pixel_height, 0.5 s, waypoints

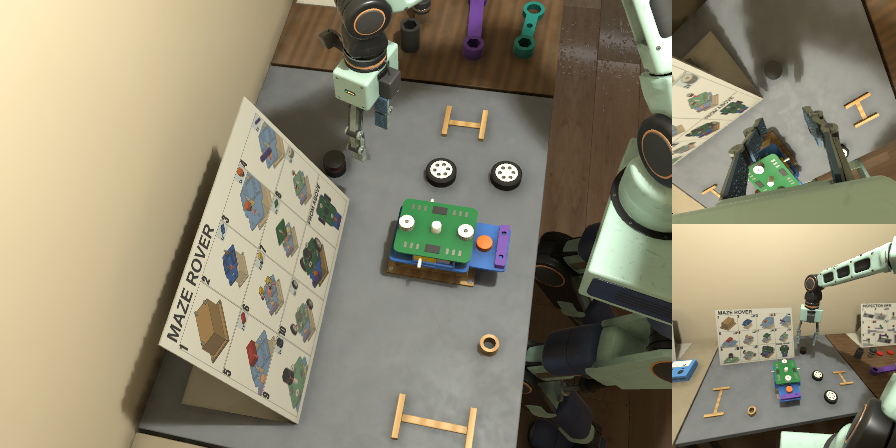R -23 990 781, 0 100 0, 53 0 85, 66. Base. Camera 1140, -7 85 52, 100 8 0

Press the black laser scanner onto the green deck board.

R349126132500432500500 B500500500
